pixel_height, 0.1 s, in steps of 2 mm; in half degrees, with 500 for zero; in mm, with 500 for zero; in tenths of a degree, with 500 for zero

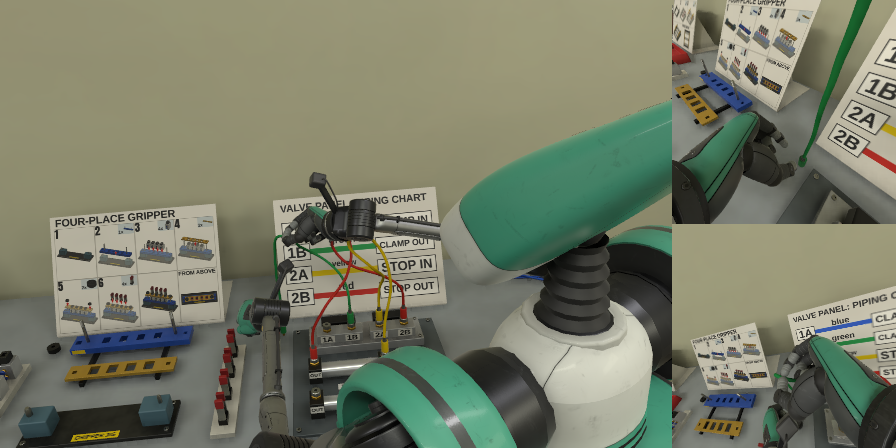R -142 516 962, -84 54 9, 10 0 99, 0, tips 18 35 107, 19 51 108, 7 44 66, -10 42 59, -22 41 53. L -196 738 978, 28 79 55, 89 0 -45, 12, tips 15 -28 124, 15 -67 126, 6 -43 74, -10 -40 66, -22 -39 59. Base. Camera 1673, -3 45 89, 100 6 0

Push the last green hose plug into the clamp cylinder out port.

R283237578500500500500t500505497i501495498m500500500r500500500l501500500 L271320467501501501499t500500500i500500500m500500500r500500500l500500500 B500500500
